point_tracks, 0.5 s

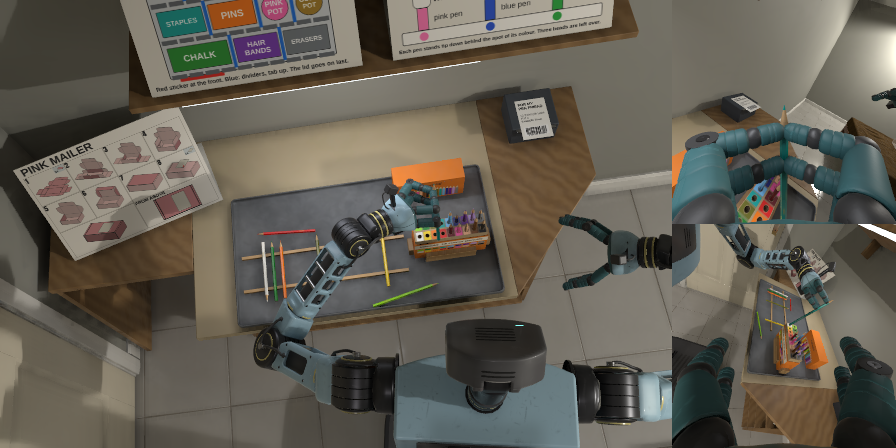R 471 57 1459, -82 2 57, -10 -99 -11, 112, tips 19 -66 131, 19 66 131, -19 66 131, -19 -66 131. L 225 -63 1586, 87 -42 24, 46 56 -69, 0, tips 19 7 108, 19 -7 108, -19 -7 108, -19 7 108. Base. Camera 1729, -10 -38 -92
0: (631.9, 251.4, 1.391)
1: (571.0, 283.2, 1.466)
2: (567.0, 218.7, 1.452)
3: (0.019, -0.066, 0.131)
4: (0.019, 0.066, 0.131)
5: (-0.019, 0.066, 0.131)
6: (-0.019, -0.066, 0.131)
10: (391.0, 217.1, 1.557)
11: (440.5, 196.5, 1.579)
12: (435.4, 191.6, 1.593)
13: (0.019, 0.007, 0.108)
14: (0.019, -0.007, 0.108)
15: (-0.019, -0.007, 0.108)
16: (-0.019, 0.007, 0.108)
base: (0.000, 0.000, 0.000)

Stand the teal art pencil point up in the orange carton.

0: (631.8, 251.4, 1.391)
1: (570.9, 283.2, 1.466)
2: (566.9, 218.7, 1.452)
10: (398.3, 221.2, 1.580)
11: (447.1, 197.1, 1.590)
12: (441.9, 190.2, 1.597)
13: (0.019, 0.002, 0.104)
14: (0.019, 0.001, 0.102)
15: (-0.019, 0.001, 0.102)
16: (-0.019, -0.001, 0.102)
